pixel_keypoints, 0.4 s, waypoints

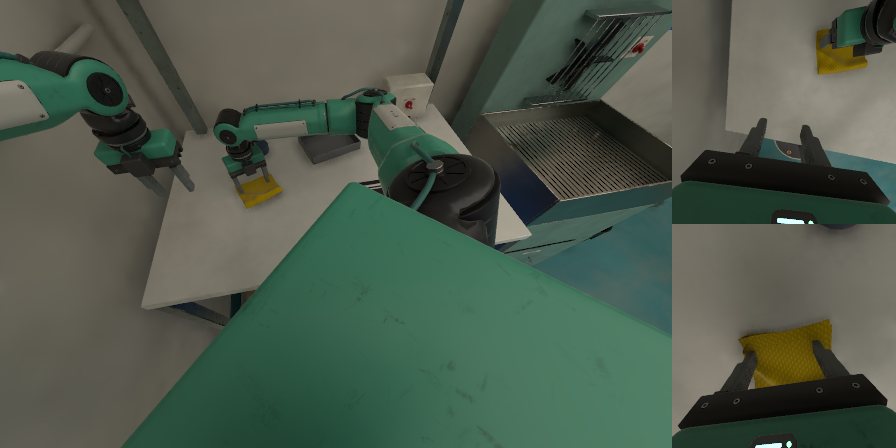R -276 -136 755, -2 55 84, 83 -46 32, 81. L -348 -79 483, 0 53 85, 97 -20 13, 50. Camera 584, 0 -53 -85

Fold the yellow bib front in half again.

R404399499399451496431431501 L296374500
